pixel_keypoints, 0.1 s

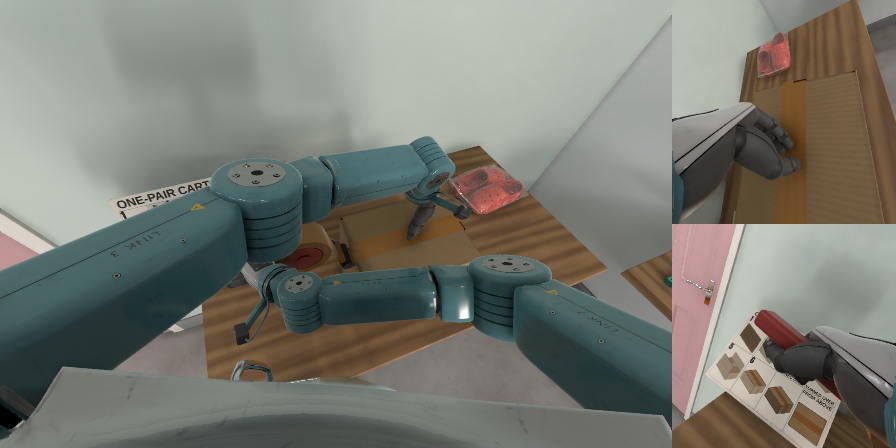R -207 99 566, -52 37 77, -44 -89 13, 0, tips 56 69 95, 21 36 77, 7 37 65. L 179 17 635, -18 78 60, -52 44 -73, 16, tips 15 -29 124, 21 -59 123, 4 -60 123. Base. Head 4 54. Camera 1553, 0 -59 -81

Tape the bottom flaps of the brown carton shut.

R414545498402578499397561500t493511493i500498497m500503492 L594447512571520504577507514t500500500i500490503m499492503 B500500500 E499500
